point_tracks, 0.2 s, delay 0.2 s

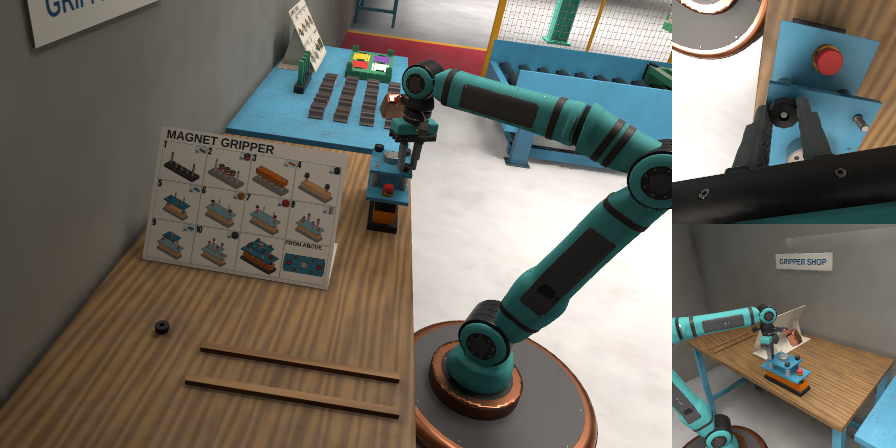R 185 -154 1407, -11 85 52, -95 7 -31, 24. Base. Camera 745, 11 -85 -52
0: (414.6, 120.1, 1.344)
1: (413.8, 163.4, 1.413)
2: (398.4, 164.1, 1.400)
base: (0.000, 0.000, 0.000)

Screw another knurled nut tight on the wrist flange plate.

0: (414.2, 120.4, 1.344)
1: (409.3, 165.3, 1.402)
2: (402.8, 162.6, 1.412)
